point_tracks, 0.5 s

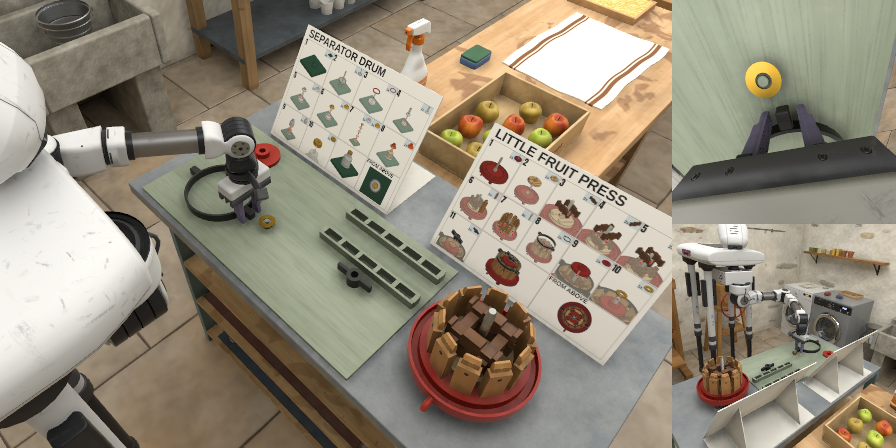R -202 -27 1222, -2 65 76, -68 54 -49, 36. Base. Camera 931, 2 -66 -75
0: (242.3, 174.0, 1.131)
1: (257.2, 204.9, 1.236)
2: (238.7, 217.8, 1.209)
base: (0.000, 0.000, 0.000)

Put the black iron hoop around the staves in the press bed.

0: (242.2, 173.7, 1.131)
1: (253.6, 207.3, 1.230)
2: (242.4, 215.1, 1.214)
